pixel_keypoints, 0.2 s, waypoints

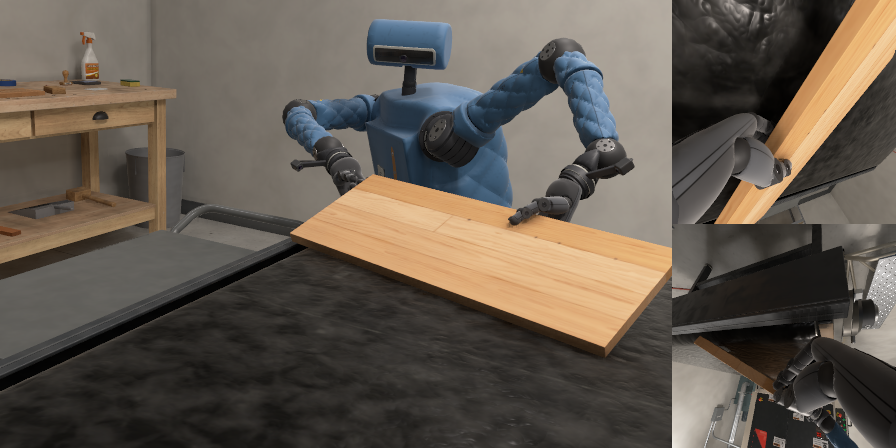R 37 -85 1484, 13 -9 -99, 43 90 -2, 0, tips 17 40 124, 24 54 126, 6 53 125, -13 55 122. L 299 -7 1194, -91 1 -41, 6 -98 -18, 19, tips 18 -48 120, 27 -86 124, 6 -82 125, -15 -76 121. Camera 1249, 6 -96 -26

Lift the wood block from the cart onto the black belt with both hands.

R506440511503395513524461511t500453500i504544500m500546502r496545501 L734485502679473503677512505t500502501i500500500m500499500r500499500
